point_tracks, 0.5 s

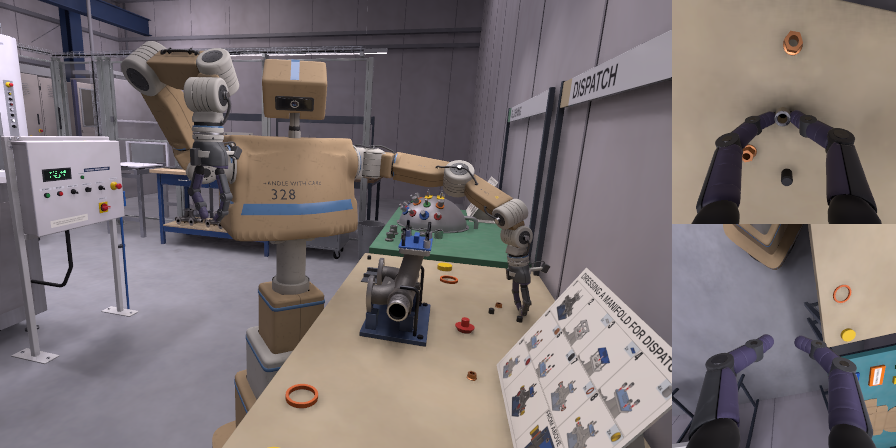R -259 -21 835, -4 98 22, 84 15 -52, 24, tips 0 -20 145, 0 20 146. L 571 261 1241, 17 96 20, -5 21 -98, 14, tips 0 14 146, 0 -17 147. Base. Camera 523, 4 -98 -22
0: (208.0, 154.2, 0.808)
1: (202.8, 211.6, 0.846)
2: (217.1, 214.4, 0.823)
3: (0.000, -0.020, 0.145)
4: (0.000, 0.020, 0.146)
10: (518.1, 271.2, 1.216)
11: (523.2, 310.3, 1.224)
12: (518.8, 305.6, 1.258)
13: (0.000, 0.014, 0.146)
14: (0.000, -0.017, 0.147)
base: (0.000, 0.000, 0.000)

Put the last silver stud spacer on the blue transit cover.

0: (207.9, 154.1, 0.809)
1: (202.9, 211.5, 0.846)
2: (217.3, 214.4, 0.823)
10: (519.0, 262.3, 1.208)
11: (523.2, 300.8, 1.223)
12: (520.5, 298.1, 1.243)
13: (0.000, 0.009, 0.144)
14: (0.000, -0.007, 0.143)
